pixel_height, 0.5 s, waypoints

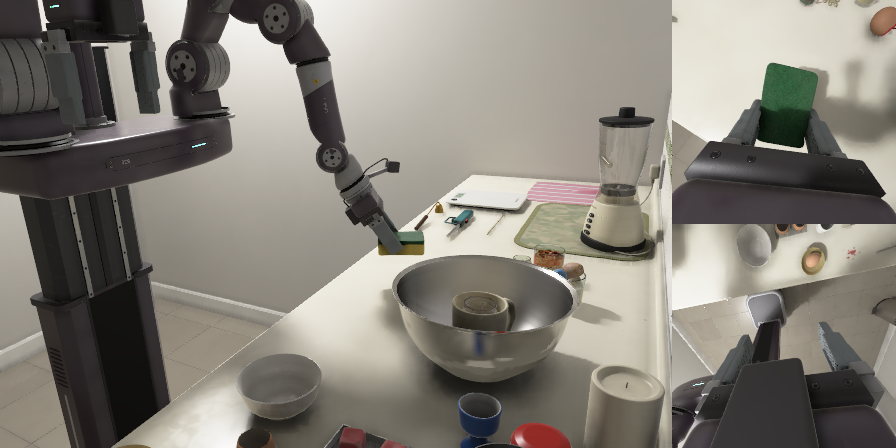R -262 45 619, 0 100 0, -50 0 -87, 94. L 104 376 1033, 54 84 -4, -7 0 -100, 59. Camera 457, -1 31 95, 100 5 0

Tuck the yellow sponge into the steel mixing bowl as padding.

R111107412500500500500 L400209167497491504499
